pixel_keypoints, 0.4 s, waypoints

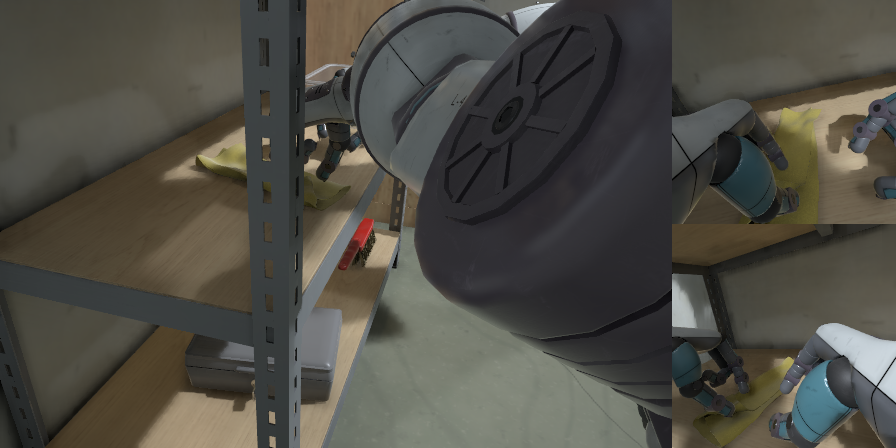R 4 -147 841, -38 88 -30, -92 -40 1, 15, tips 21 33 153, 23 83 155, 9 54 93. L -43 -86 758, -8 65 76, 98 19 -6, 14, tips 22 -34 154, 23 -82 155, 8 -54 93. Camera 757, 4 -89 -45

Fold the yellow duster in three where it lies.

R528280500510371500493360500t500500500i500500500m500500500 L474325510480426508461421507t500500499i500500500m499500500
